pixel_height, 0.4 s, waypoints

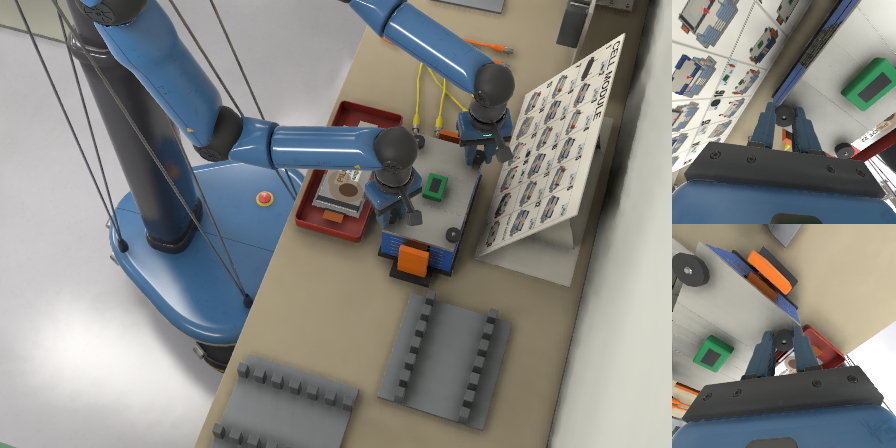R 80 1552 879, 0 100 0, -84 0 -54, 28. L 253 1553 1011, 0 100 0, -99 0 -10, 26. Base. Camera 1677, -1 87 48, 100 2 0

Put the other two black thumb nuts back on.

R391215123500601500472 L477155123500601500474 B500500500
